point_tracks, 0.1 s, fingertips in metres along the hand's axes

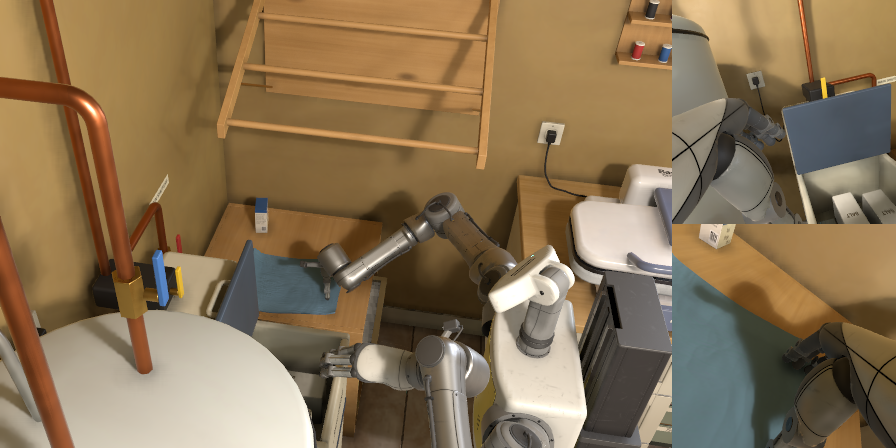R -26 183 2286, -8 76 65, 12 -64 76, 104, tips 9 -10 133, 25 112 135, 7 113 136, -12 113 131. L 42 265 1332, -30 37 88, 94 29 20, 104, tips 9 10 133, 25 -112 135, 6 -113 135, -11 -113 131. Camera 1595, 4 -78 -63
0: (329.4, 253.2, 2.209)
1: (324.1, 295.0, 2.239)
2: (329.0, 267.6, 2.334)
3 thumb: (0.009, -0.010, 0.133)
4 index: (0.025, 0.112, 0.135)
5 middle: (0.007, 0.113, 0.136)
6 ring: (-0.012, 0.113, 0.131)
10: (380.7, 353.4, 1.227)
11: (388.5, 375.5, 1.345)
12: (326.0, 358.6, 1.320)
13 thumb: (0.009, 0.010, 0.133)
14 index: (0.025, -0.112, 0.135)
15 middle: (0.006, -0.113, 0.135)
16 ring: (-0.011, -0.113, 0.131)

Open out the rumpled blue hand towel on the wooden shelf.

0: (337.1, 255.4, 2.206)
1: (331.8, 297.2, 2.235)
2: (336.8, 270.0, 2.330)
3 thumb: (0.008, -0.010, 0.133)
4 index: (0.025, 0.112, 0.136)
5 middle: (0.006, 0.111, 0.136)
10: (380.6, 353.2, 1.227)
11: (388.4, 375.3, 1.345)
12: (325.9, 358.4, 1.321)
